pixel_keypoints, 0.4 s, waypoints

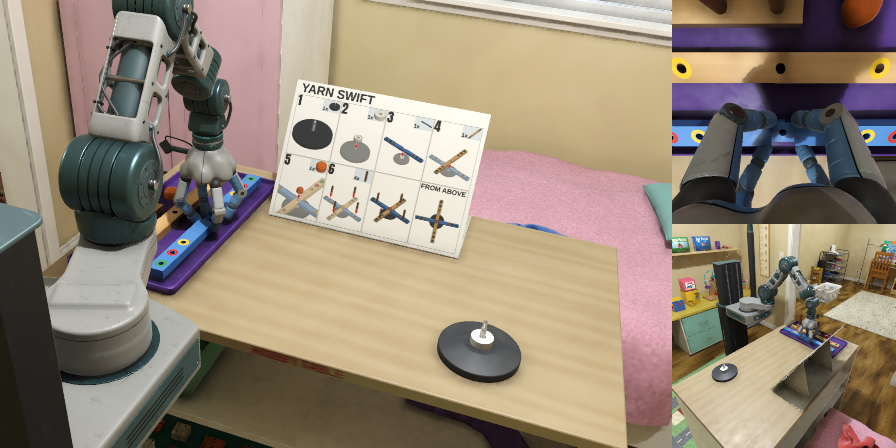R -262 -18 1428, -7 86 51, 90 -16 40, 44, tips 0 -26 156, 26 0 157, 0 37 157, -37 0 157. Base. Camera 773, 7 -85 -51

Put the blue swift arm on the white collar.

R372390488363472491385467487t500517492i472500485m500470487r528500488 B500500500
